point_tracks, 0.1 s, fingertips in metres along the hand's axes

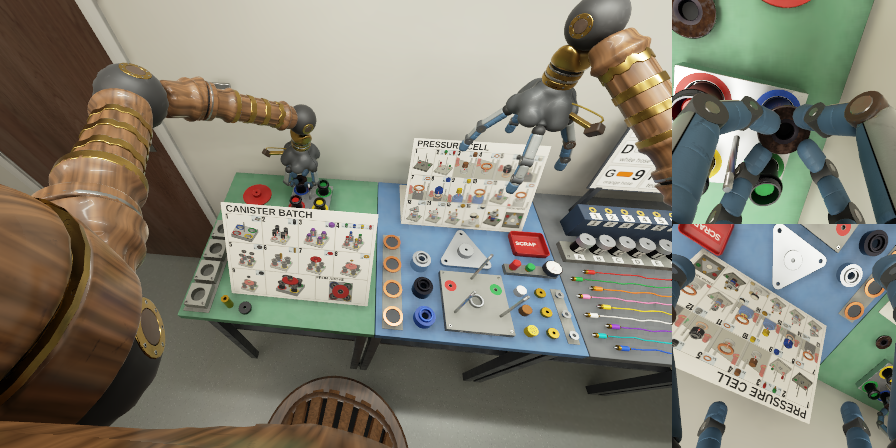R 424 -168 709, 0 58 82, -95 -25 18, 195, tips 0 -110 179, 109 0 179, 0 109 179, -109 0 179. L -133 -166 1077, -13 45 88, -78 -59 19, 39, tips 0 25 176, 20 1 171, -1 -33 177, -29 4 174. Base. Camera 1721, 0 -58 -82
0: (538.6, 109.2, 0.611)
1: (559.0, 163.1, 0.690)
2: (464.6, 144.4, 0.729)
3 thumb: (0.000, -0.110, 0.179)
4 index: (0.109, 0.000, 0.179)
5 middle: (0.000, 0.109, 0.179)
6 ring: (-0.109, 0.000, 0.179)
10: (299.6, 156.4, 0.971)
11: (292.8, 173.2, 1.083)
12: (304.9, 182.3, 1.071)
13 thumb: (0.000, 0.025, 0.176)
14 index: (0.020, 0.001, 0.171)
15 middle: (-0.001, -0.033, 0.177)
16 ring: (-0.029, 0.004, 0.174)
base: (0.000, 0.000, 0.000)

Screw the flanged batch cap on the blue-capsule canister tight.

0: (537.0, 108.8, 0.615)
1: (557.7, 162.5, 0.693)
2: (463.7, 144.1, 0.732)
10: (297.9, 161.8, 0.995)
11: (292.9, 179.0, 1.105)
12: (301.0, 185.9, 1.095)
13 thumb: (0.000, 0.008, 0.166)
14 index: (0.000, 0.000, 0.161)
15 middle: (0.000, -0.002, 0.160)
16 ring: (-0.001, 0.000, 0.160)
base: (0.000, 0.000, -0.001)
